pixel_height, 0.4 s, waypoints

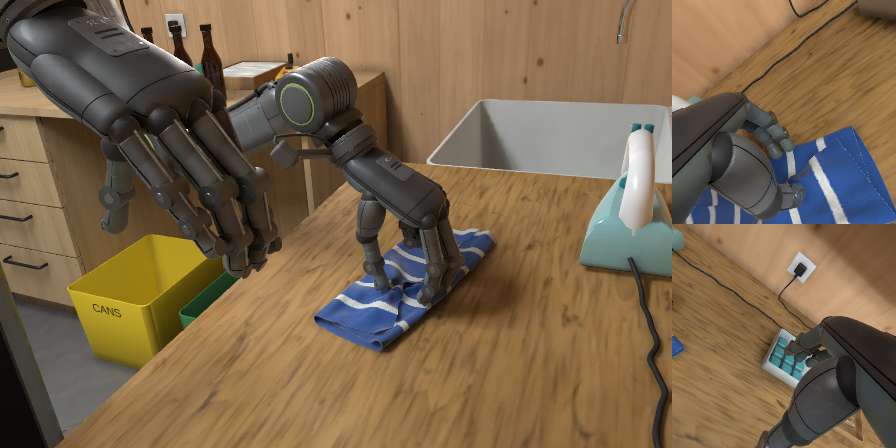R -128 185 399, 0 100 0, 91 0 -41, 114, tips 18 -13 147, 25 124 148, 5 125 149, -15 125 145, -33 123 122. L 54 378 613, -1 100 -3, -88 0 48, 40, tips 18 -27 148, 28 -85 150, 8 -85 149, -12 -48 79, -25 -46 71. Camera 410, -3 43 90, 100 7 0

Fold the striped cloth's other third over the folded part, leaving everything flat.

R183226226500500500500 L414275046501500501501t500500500i500500500m500500500r500500499l500500501
